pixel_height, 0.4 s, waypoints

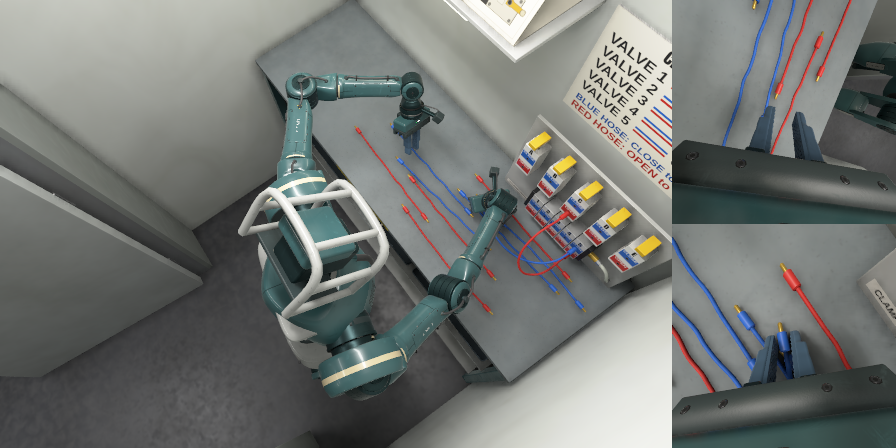R 289 1371 556, -8 90 42, 98 0 20, 18. L 79 1254 692, 1 92 -40, -71 -28 -65, 24. Base. Camera 1393, -12 93 34, 99 12 0

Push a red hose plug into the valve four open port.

R479199020500500500482 B500500500
